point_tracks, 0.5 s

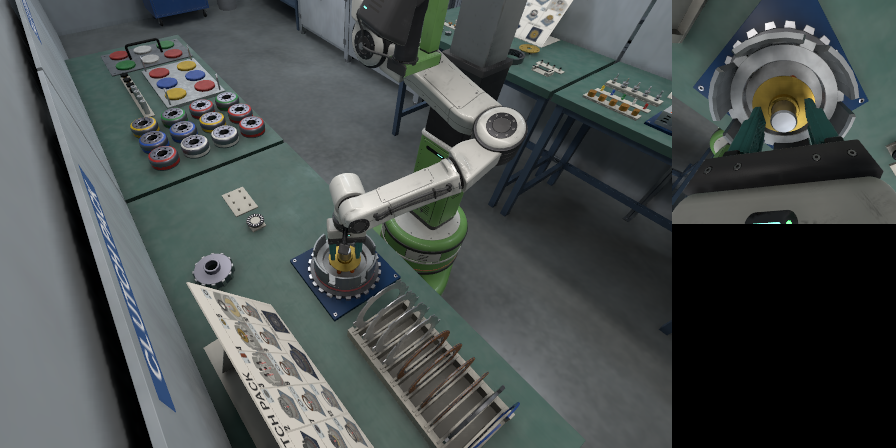R 25 79 963, -1 66 75, -100 6 -7, 56. Base. Camera 1721, 1 -66 -75
0: (345.4, 223.1, 0.873)
1: (357.9, 251.1, 0.965)
2: (330.1, 253.1, 0.960)
base: (0.000, 0.000, 0.000)

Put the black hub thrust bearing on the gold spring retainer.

0: (332.6, 203.8, 0.851)
1: (348.8, 234.6, 0.943)
2: (315.8, 236.1, 0.939)
